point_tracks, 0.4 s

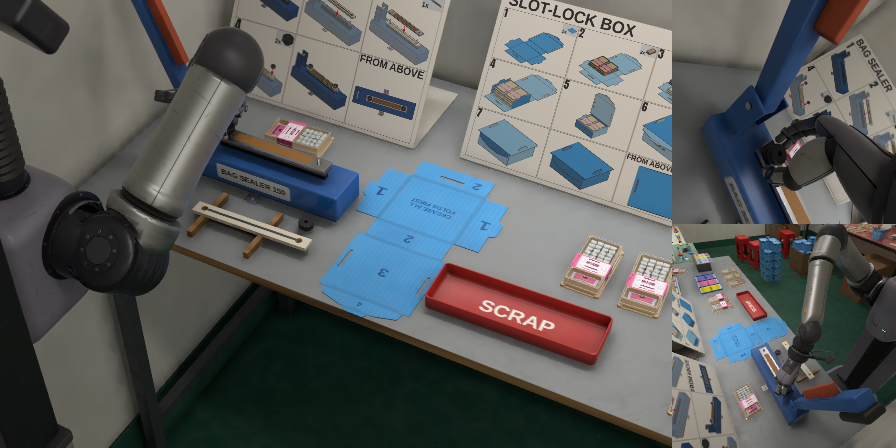R -185 -165 1911, 3 75 66, 17 -66 73, 33, tips 12 16 104, 20 62 105, 6 62 105, -8 34 55. Camera 1239, -3 -75 -67
0: (219.4, 67.0, 1.832)
1: (222.6, 135.4, 1.892)
2: (230.0, 116.9, 1.931)
3: (0.012, 0.016, 0.104)
4: (0.020, 0.062, 0.105)
5: (0.006, 0.062, 0.105)
6: (-0.008, 0.034, 0.055)

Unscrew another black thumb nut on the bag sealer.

0: (219.7, 66.5, 1.831)
1: (215.4, 132.8, 1.896)
2: (236.9, 118.0, 1.926)
